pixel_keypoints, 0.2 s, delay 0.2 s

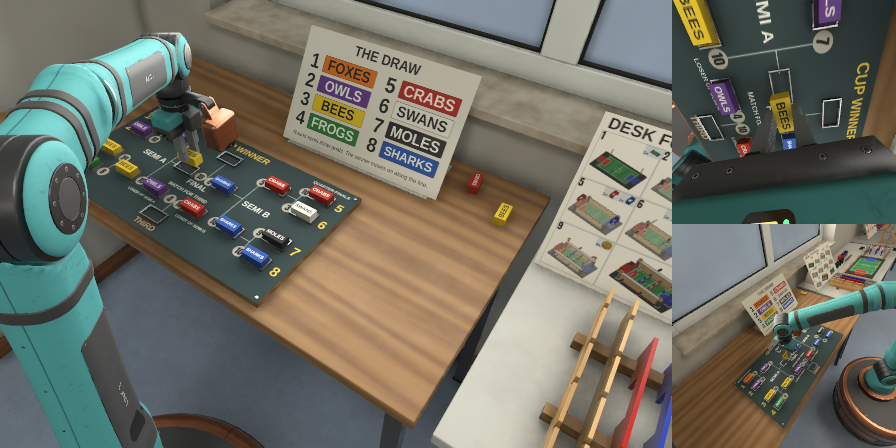R -320 -156 1111, 0 70 71, 50 -62 61, 23. Camera 1556, 0 -70 -71

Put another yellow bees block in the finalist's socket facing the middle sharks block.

R337330525346402529352396516
